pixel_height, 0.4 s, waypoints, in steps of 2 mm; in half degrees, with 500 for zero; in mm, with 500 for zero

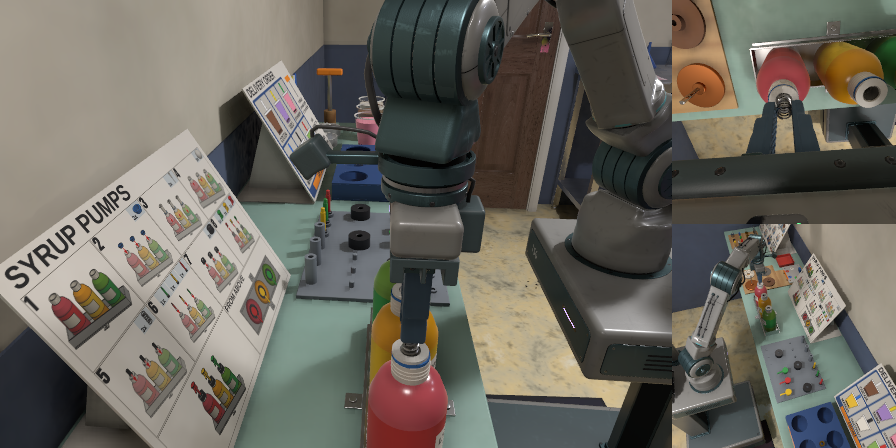R 66 261 334, 0 100 0, 10 0 99, 14. Camera 1265, 0 45 89, 100 0 0

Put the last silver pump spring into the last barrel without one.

R411327497500500500493
